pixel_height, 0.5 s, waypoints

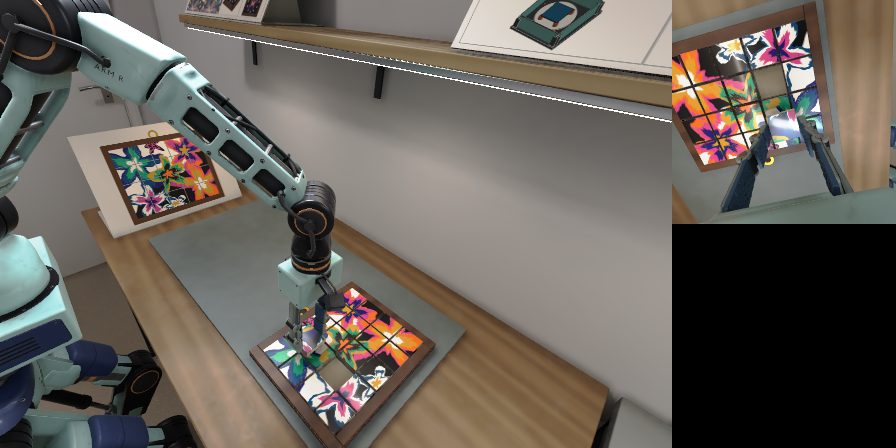R -23 522 394, -1 100 0, -70 -1 -71, 48. Base. Camera 598, 3 56 83, 100 -6 0

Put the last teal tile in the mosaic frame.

R336359066499503499492 B500500500
